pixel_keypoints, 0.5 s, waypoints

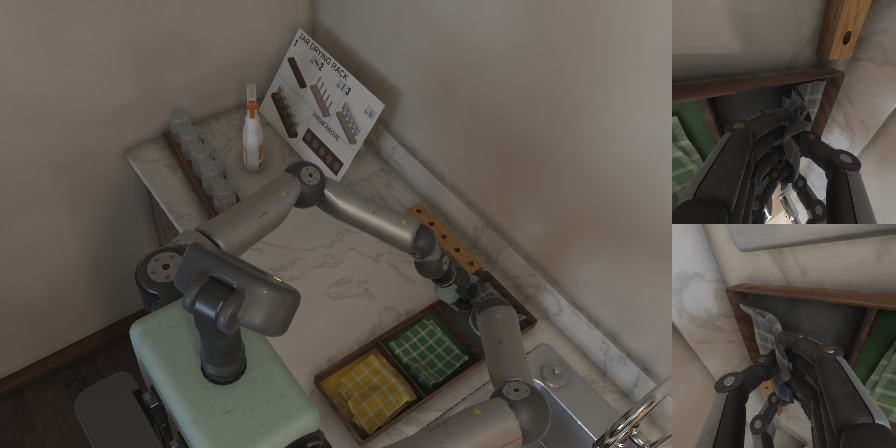R 379 234 1604, 24 16 96, -72 69 6, 0, tips 0 -11 146, 23 1 146, 0 7 148, -23 -3 145. L 330 189 1647, 50 45 74, 72 -69 -6, 1, tips 0 17 145, 23 1 145, 0 -2 147, -23 3 146. Base. Camera 2320, 8 -64 -76

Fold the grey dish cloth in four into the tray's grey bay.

R648645500649646500645652500t500509496i500498499m500491497r500499500 L608589500625616501621622500t500494498i500500500m500506497r500500500 B500500500
